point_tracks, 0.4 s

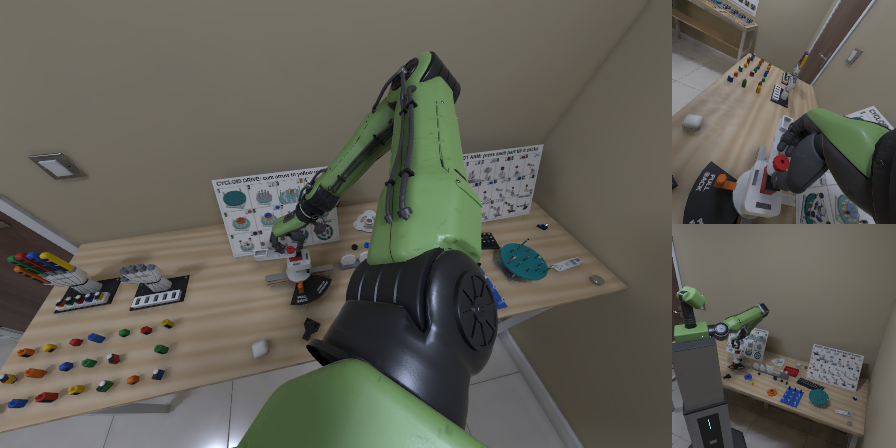R -139 74 674, -1 71 71, -100 -3 1, 31, tips 14 24 124, 24 69 125, 7 70 125, -10 40 65. Base. Head -58 50. Camera 756, 0 -64 -77
0: (282.9, 218.8, 0.589)
1: (297.3, 247.8, 0.674)
2: (280.4, 247.2, 0.675)
3: (0.014, 0.024, 0.124)
4: (0.024, 0.069, 0.125)
5: (0.007, 0.070, 0.125)
6: (-0.010, 0.040, 0.065)
base: (0.000, 0.000, 0.000)
head: (-1.011, 0.873)

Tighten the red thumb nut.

0: (279.5, 225.4, 0.574)
1: (296.5, 244.0, 0.679)
2: (281.2, 251.1, 0.667)
3: (0.015, 0.025, 0.124)
4: (0.024, 0.068, 0.125)
5: (0.006, 0.068, 0.125)
base: (0.000, 0.000, -0.001)
